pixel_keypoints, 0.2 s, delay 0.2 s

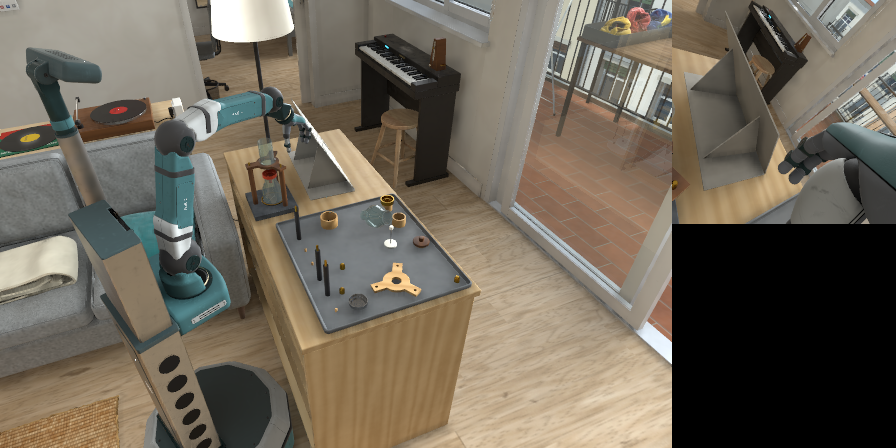R -138 -278 1625, 3 79 62, 59 -51 63, 64, tips 15 8 124, 21 88 125, 4 87 125. Base. Camera 1094, -4 -79 -62

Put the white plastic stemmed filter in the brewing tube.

R479348477474402482488391473t500507500i500492500m500491500 B500500500
